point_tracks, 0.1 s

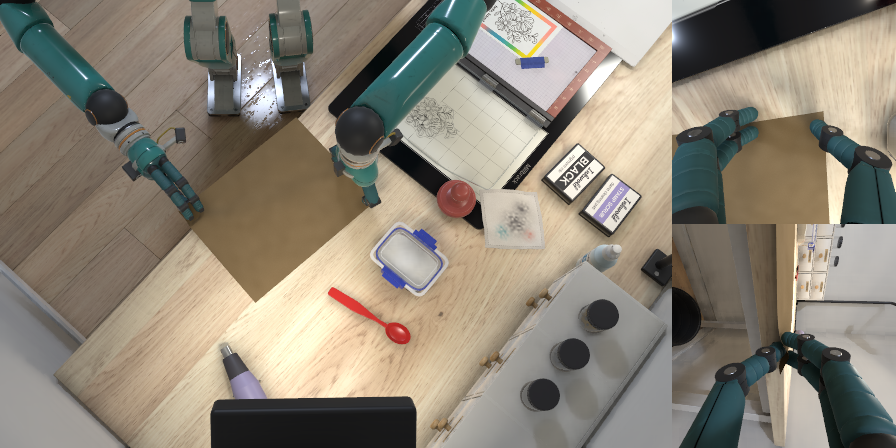R -256 -27 1293, 65 75 -7, 17 -23 -96, 0, tips 0 -6 147, 12 5 148, -12 5 148. L 36 -76 1305, 1 26 97, 49 84 -23, 55, tips 0 37 145, 12 -35 147, -12 -36 147. Camera 1995, 4 -28 -96
0: (146.5, 156.6, 1.302)
1: (190.0, 208.9, 1.303)
2: (189.7, 206.1, 1.284)
3: (0.000, -0.006, 0.147)
4: (0.012, 0.005, 0.148)
5: (-0.012, 0.005, 0.148)
10: (356.9, 157.1, 1.189)
11: (366.1, 198.2, 1.296)
12: (345.0, 163.0, 1.314)
13: (0.000, 0.037, 0.145)
14: (0.012, -0.035, 0.147)
15: (-0.012, -0.036, 0.147)

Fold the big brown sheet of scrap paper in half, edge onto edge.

0: (145.9, 154.7, 1.295)
1: (188.6, 208.0, 1.294)
2: (189.3, 204.2, 1.276)
3: (0.000, 0.000, 0.145)
4: (0.012, 0.000, 0.146)
5: (-0.012, 0.000, 0.146)
10: (356.3, 157.4, 1.194)
11: (366.7, 199.2, 1.301)
12: (344.8, 162.3, 1.320)
14: (0.012, -0.036, 0.146)
15: (-0.012, -0.043, 0.148)
